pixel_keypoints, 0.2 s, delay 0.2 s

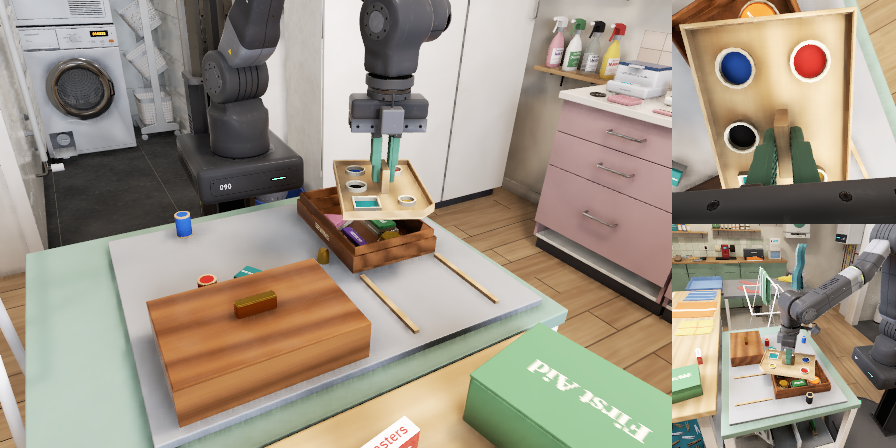R 74 -80 764, -2 88 48, 100 -2 8, 12. Base. Camera 435, 2 -88 -48

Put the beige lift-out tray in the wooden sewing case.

R537316548526425541540423549 B500500500
